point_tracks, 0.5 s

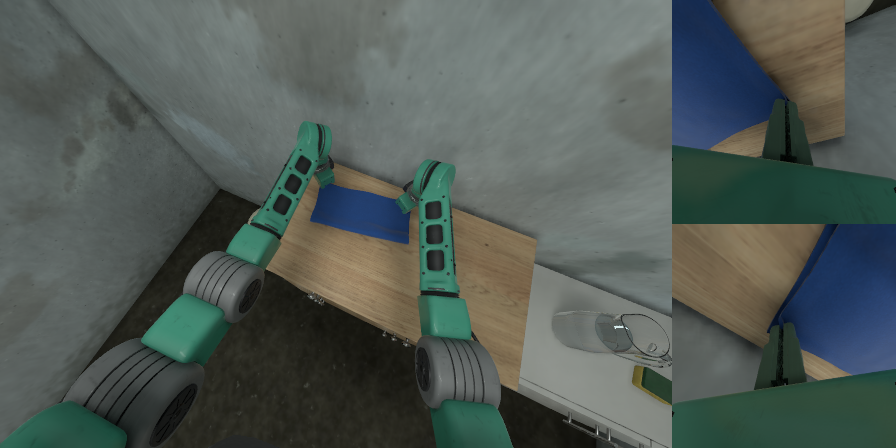R 240 -60 757, 5 18 98, -85 52 -5, 3. L -49 -138 788, 3 28 96, -52 -82 25, 2. Base. Head 17 68. Camera 842, 0 -37 -93
0: (416.9, 194.5, 0.639)
1: (408.8, 203.4, 0.757)
2: (403.1, 206.9, 0.756)
10: (317.7, 165.8, 0.673)
11: (319.5, 181.2, 0.791)
12: (322.7, 186.1, 0.785)
base: (0.000, 0.000, 0.000)
head: (0.295, 1.188)

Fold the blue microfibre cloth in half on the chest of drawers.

0: (415.8, 194.5, 0.644)
1: (408.5, 202.3, 0.763)
2: (402.2, 206.2, 0.762)
10: (317.9, 165.5, 0.679)
11: (319.9, 180.5, 0.797)
12: (322.8, 185.0, 0.792)
